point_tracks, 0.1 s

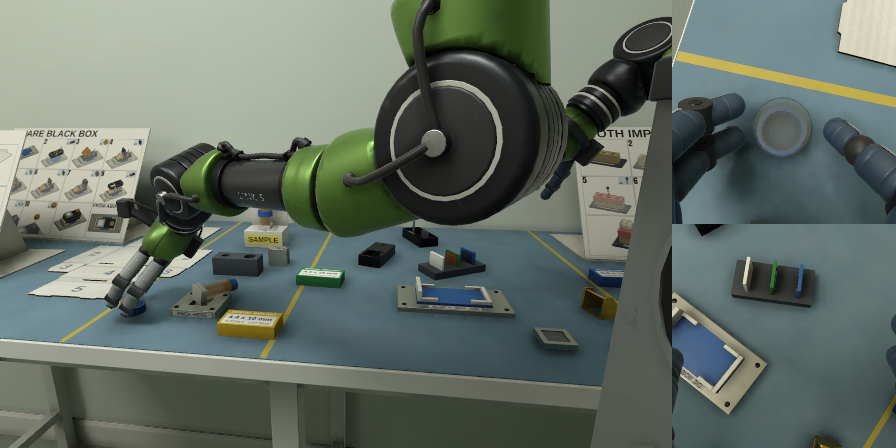R 286 -44 620, -25 66 71, 83 -24 51, 126, tips 0 -75 146, 12 74 147, -12 74 147. L -306 106 593, -59 79 19, 1 -24 97, 49, tips 0 34 146, 12 -32 146, -12 -32 146. Camera 279, 0 -97 -25
0: (567.0, 132.9, 0.534)
1: (486.9, 204.9, 0.583)
2: (542.0, 186.4, 0.657)
3: (0.000, -0.075, 0.146)
4: (0.012, 0.074, 0.147)
5: (-0.012, 0.074, 0.147)
10: (173.1, 230.8, 0.570)
11: (143.8, 283.9, 0.627)
12: (120.5, 302.7, 0.560)
13: (0.000, 0.034, 0.146)
14: (0.012, -0.032, 0.146)
15: (-0.012, -0.032, 0.146)

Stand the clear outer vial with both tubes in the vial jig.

0: (566.8, 132.9, 0.535)
1: (486.7, 205.0, 0.583)
2: (541.9, 186.4, 0.657)
10: (172.8, 229.9, 0.570)
11: (143.6, 283.1, 0.627)
12: (120.1, 302.0, 0.559)
